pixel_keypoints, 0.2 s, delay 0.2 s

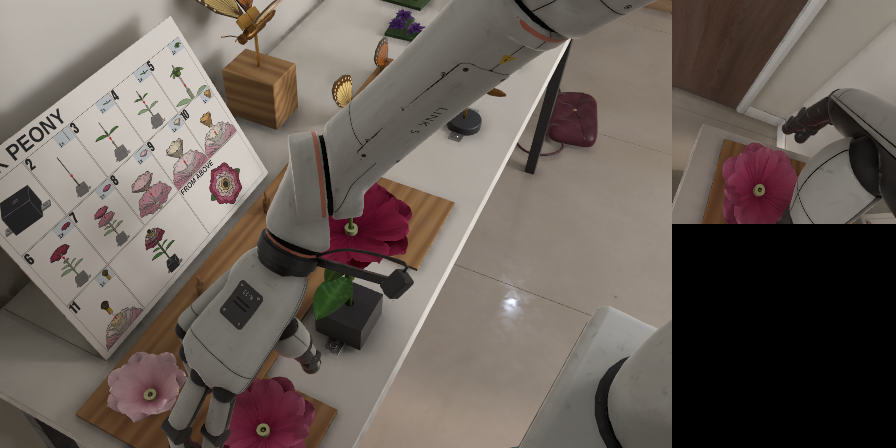R -89 208 768, 1 68 73, -71 52 -47, 136, tips 21 -16 175, 34 149 177, 8 149 178, -14 56 97, -30 55 84. Camera 1540, 0 -68 -73

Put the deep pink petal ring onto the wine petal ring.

R410687503470712501368840504t500501500i499499500m500499500r500501497l500500500
